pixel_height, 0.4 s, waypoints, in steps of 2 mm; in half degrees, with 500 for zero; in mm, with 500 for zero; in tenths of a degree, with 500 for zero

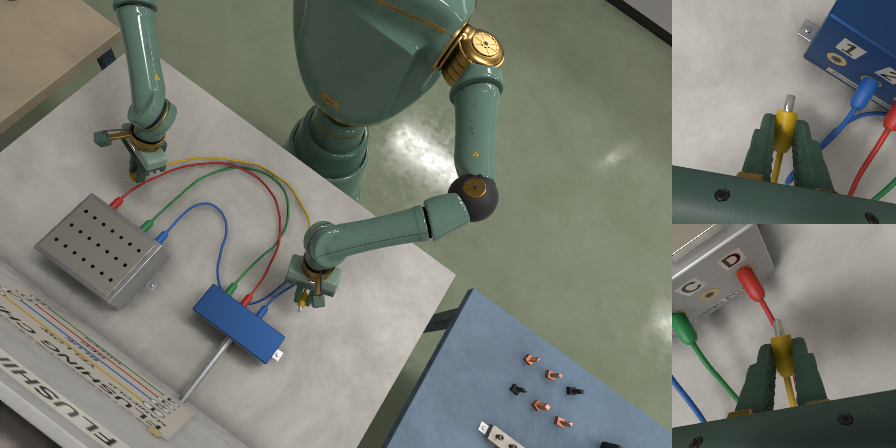R -278 963 419, -31 92 -23, -59 0 81, 16. L 119 963 140, -9 92 -38, -96 2 28, 16. Base. Camera 1921, 19 93 31, 98 -20 0

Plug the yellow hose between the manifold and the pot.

R139202463499464501484 L286311463500535500484 B500500500
